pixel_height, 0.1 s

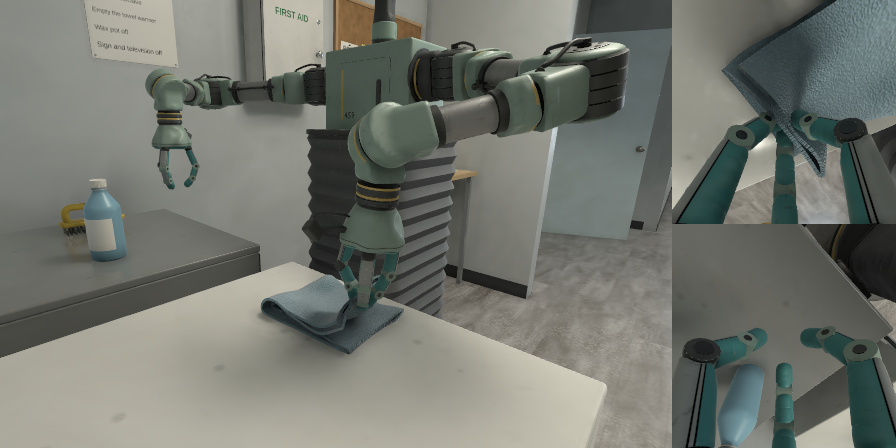R -428 151 980, 0 100 0, 83 0 -55, 37, tips 0 -27 147, 23 13 147, -23 13 146. L 45 253 505, -8 99 7, -76 -10 64, 1, tips 0 15 146, 5 -1 148, -5 -1 148. Camera 302, 0 26 97, 100 -1 0

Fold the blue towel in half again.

R175181151500500500501t500500500i500500500m500500500 L364299048500500500545t500470480i460522460m538520462
